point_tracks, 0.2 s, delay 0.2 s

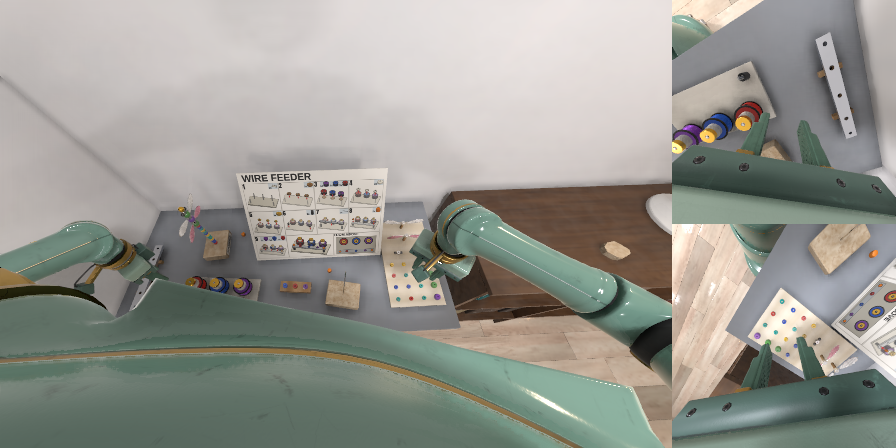R 218 113 548, 0 52 86, -80 -51 31, 36. L -500 141 627, 1 52 86, -81 -50 31, 40. Base. Head 12 59. Camera 720, 0 -52 -86
0: (444.6, 248.5, 0.445)
1: (434.8, 275.7, 0.539)
2: (413.9, 262.6, 0.557)
10: (121.0, 256.7, 0.524)
11: (150.5, 267.4, 0.636)
12: (162.5, 279.6, 0.618)
base: (0.000, 0.000, 0.000)
head: (0.209, 1.029)

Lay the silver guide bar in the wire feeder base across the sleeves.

0: (444.7, 248.4, 0.445)
1: (434.8, 275.6, 0.539)
2: (414.0, 262.5, 0.557)
10: (105.7, 254.0, 0.559)
11: (133.2, 267.1, 0.667)
12: (149.3, 273.5, 0.657)
head: (0.208, 1.029)
